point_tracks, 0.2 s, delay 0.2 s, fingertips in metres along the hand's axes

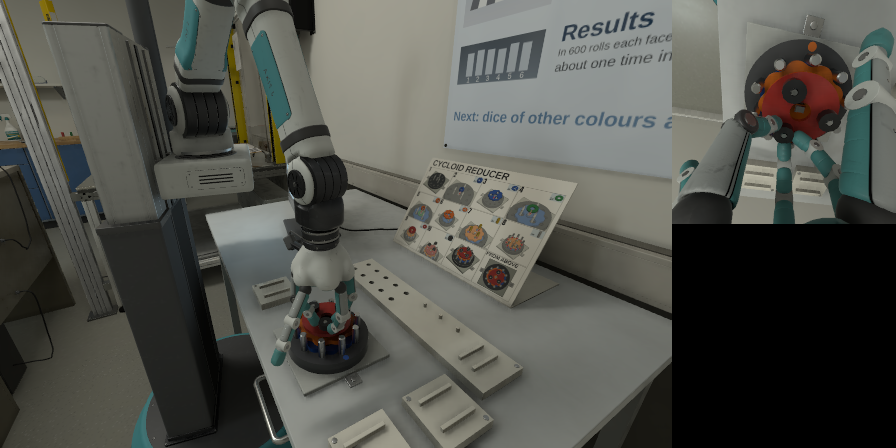R -19 169 532, 3 93 37, 96 7 -25, 20, tips 0 -17 147, 108 -35 133, 11 15 146, -11 15 147, -112 -36 130. Base. Camera 436, -3 -93 -37
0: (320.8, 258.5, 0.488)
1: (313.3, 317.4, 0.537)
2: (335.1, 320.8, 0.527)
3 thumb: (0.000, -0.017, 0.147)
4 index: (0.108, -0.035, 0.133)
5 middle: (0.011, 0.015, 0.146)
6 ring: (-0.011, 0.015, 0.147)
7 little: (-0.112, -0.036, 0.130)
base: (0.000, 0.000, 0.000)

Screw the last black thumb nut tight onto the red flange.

0: (321.4, 258.8, 0.488)
1: (320.7, 315.8, 0.541)
2: (328.2, 323.1, 0.523)
3 thumb: (0.000, 0.003, 0.133)
4 index: (0.101, -0.033, 0.139)
5 middle: (0.001, 0.000, 0.136)
6 ring: (0.001, -0.001, 0.135)
7 little: (-0.101, -0.033, 0.139)
